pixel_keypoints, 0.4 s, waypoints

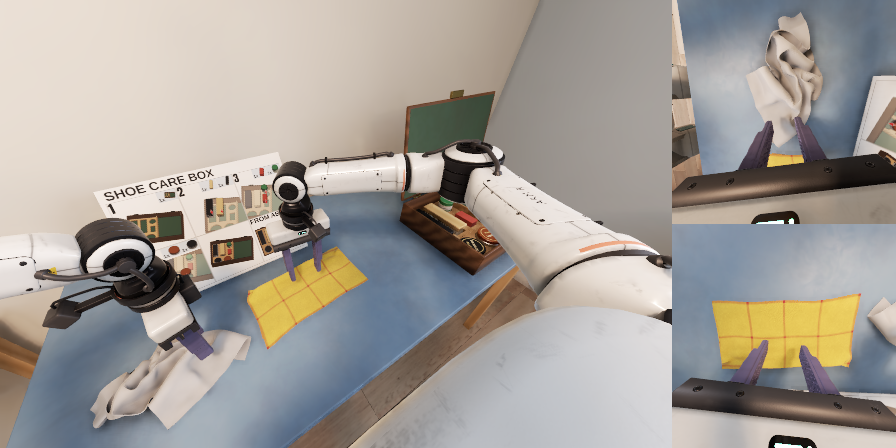R -80 120 581, 0 76 65, -90 29 -34, 58. L -265 228 435, 0 77 64, -70 -46 55, 40. Base. Head -32 40. Camera 524, 0 -77 -64

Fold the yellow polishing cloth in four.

R462525493480565499453585487 L284741289322753332336797327 B500500500 E501500
